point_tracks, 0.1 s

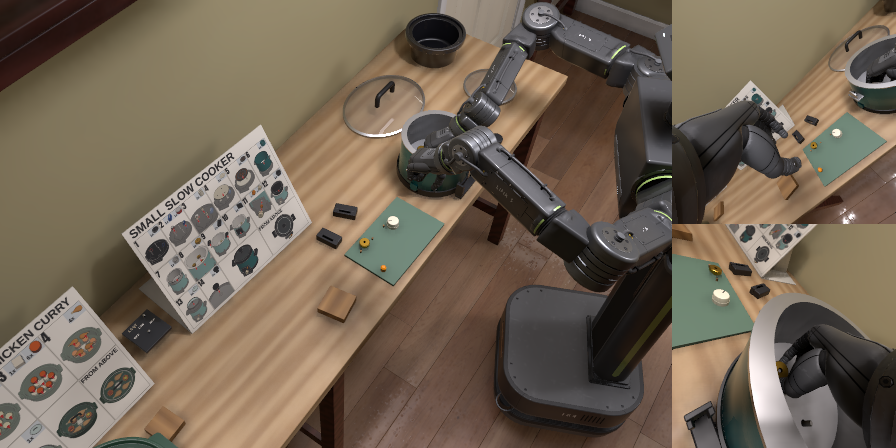R 261 -155 1783, -2 72 70, -99 -9 6, 13, tips 14 21 105, 12 56 105, 6 38 59, -9 35 52, -18 34 47. L 189 -92 1420, 1 60 80, 76 52 -39, 20, tips 13 -17 104, 13 -62 105, 6 -37 62, -9 -34 55, -19 -34 49. Base. Camera 1399, 0 -60 -80
0: (438.8, 127.6, 1.699)
1: (439.3, 165.0, 1.782)
2: (427.0, 164.0, 1.784)
3: (0.014, 0.021, 0.105)
4: (0.012, 0.056, 0.105)
5: (0.006, 0.038, 0.059)
6: (-0.009, 0.035, 0.052)
7: (-0.018, 0.034, 0.047)
10: (430.1, 140.2, 1.324)
11: (432.0, 184.3, 1.412)
12: (416.7, 175.1, 1.428)
13: (0.013, -0.017, 0.104)
14: (0.013, -0.062, 0.105)
15: (0.006, -0.037, 0.062)
16: (-0.009, -0.034, 0.055)
17: (-0.019, -0.034, 0.049)
base: (0.000, 0.000, 0.000)

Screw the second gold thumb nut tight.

0: (438.9, 127.5, 1.699)
1: (440.7, 165.1, 1.781)
2: (425.9, 163.9, 1.784)
3: (0.014, 0.017, 0.105)
4: (0.012, 0.061, 0.105)
5: (0.005, 0.038, 0.058)
7: (-0.018, 0.034, 0.046)
10: (430.2, 140.1, 1.324)
11: (432.1, 184.2, 1.412)
12: (416.8, 175.0, 1.428)
13: (0.014, -0.016, 0.104)
14: (0.014, -0.061, 0.105)
17: (-0.018, -0.034, 0.049)
